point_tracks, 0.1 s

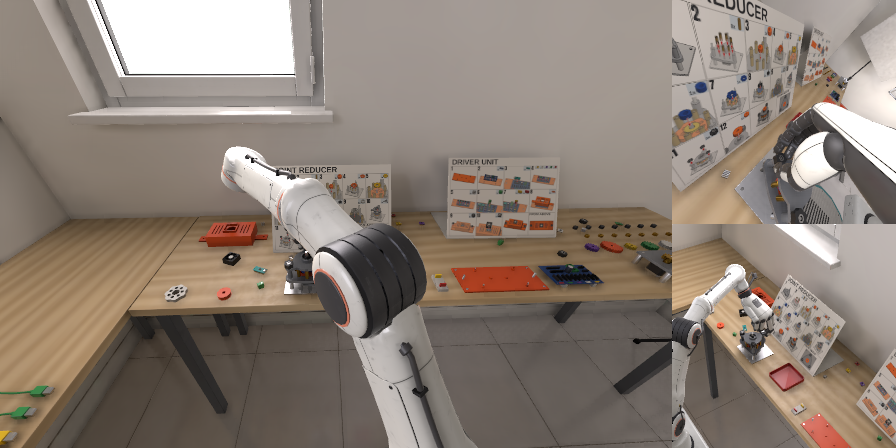R -90 54 766, -1 82 57, 94 -19 28, 13, tips 17 51 176, 34 85 178, 8 86 177, -14 58 83, -30 58 75. Base. Camera 586, 0 -83 -56
0: (302.9, 206.9, 0.697)
1: (300.0, 242.0, 0.761)
2: (310.6, 239.8, 0.770)
3: (0.017, 0.051, 0.176)
4: (0.034, 0.085, 0.178)
5: (0.008, 0.086, 0.177)
6: (-0.014, 0.058, 0.083)
7: (-0.030, 0.058, 0.075)
base: (0.000, 0.000, 0.000)

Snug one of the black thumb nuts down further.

0: (303.3, 207.4, 0.699)
1: (302.5, 242.3, 0.763)
2: (309.0, 241.1, 0.768)
3: (0.024, 0.080, 0.165)
4: (0.031, 0.070, 0.173)
5: (0.008, 0.073, 0.172)
6: (-0.014, 0.058, 0.081)
7: (-0.030, 0.059, 0.073)
